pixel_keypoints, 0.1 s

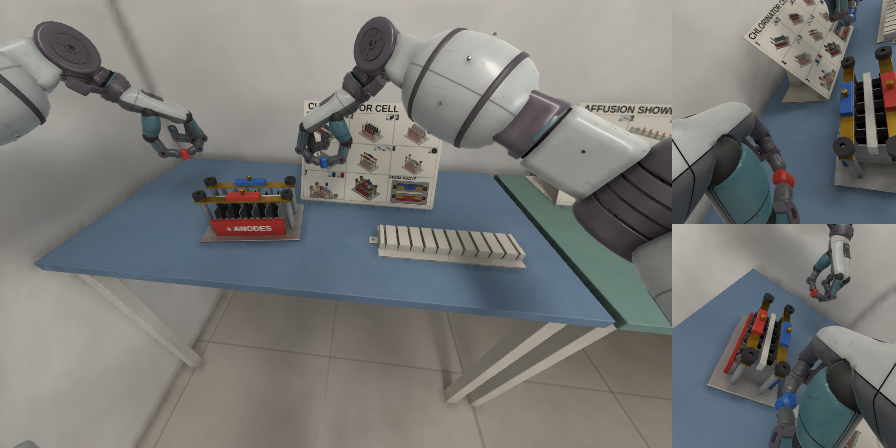R -31 -148 559, 1 76 65, -98 -11 14, 6, tips 24 38 133, 27 74 135, 9 56 79. L -408 -187 611, -1 76 66, -80 39 -46, 6, tips 24 -38 133, 27 -73 135, 9 -56 79. Camera 423, 0 -76 -65

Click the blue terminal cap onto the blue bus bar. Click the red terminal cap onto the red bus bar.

R467331500476409501469409499t501504498i501496498m500500500 L313330460334405467342403461t501496498i501505498m500501501
